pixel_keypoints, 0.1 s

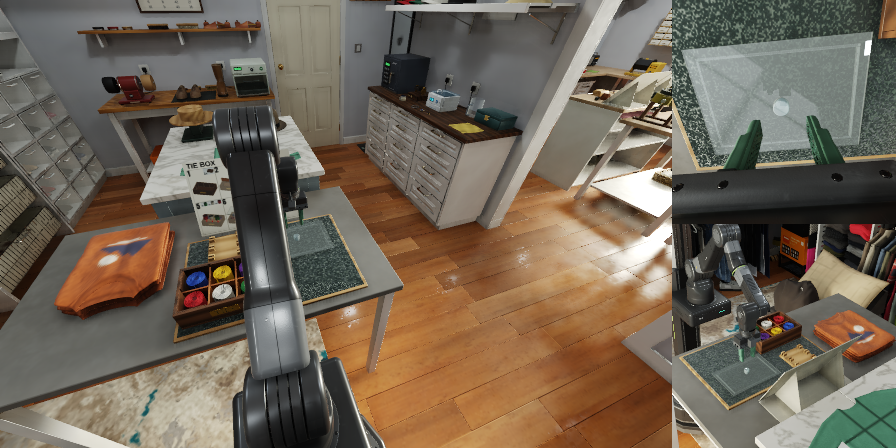R -159 -4 959, 0 76 65, -95 21 -25, 47. Base. Camera 728, 0 -76 -65

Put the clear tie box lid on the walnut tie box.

R455462513467498512450504513 B500500500
